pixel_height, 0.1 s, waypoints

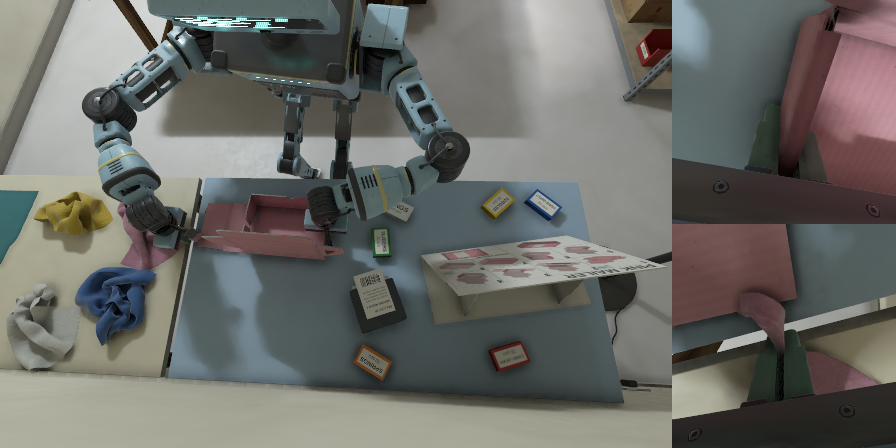R -505 962 307, 0 100 0, -10 0 -100, 3. L -77 957 314, -1 100 -1, -99 -1 10, 9. Base. Camera 980, -6 94 34, 100 6 0

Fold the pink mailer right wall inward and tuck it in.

R182238019501502501498 L330234007501499498498 B500500500
